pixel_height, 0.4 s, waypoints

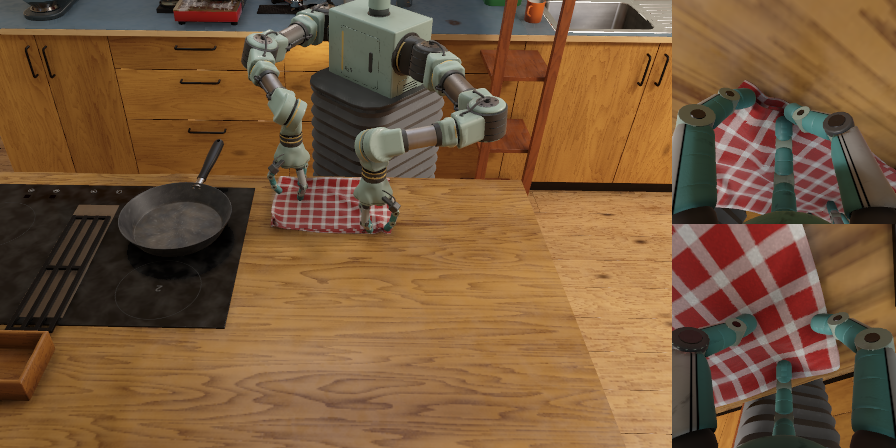R -113 963 1386, 0 100 0, -52 0 85, 60, tips 0 -38 146, 33 19 147, -33 19 147. L 96 962 1220, 0 100 0, -47 0 -88, 22, tips 0 9 147, 34 -20 148, -8 -4 147. Camera 980, 0 62 79, 100 -1 0

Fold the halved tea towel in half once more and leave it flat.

R292189015500500500501t500500500i499500500m499500500 L370227014500500500482t500499500i476514496m501501500
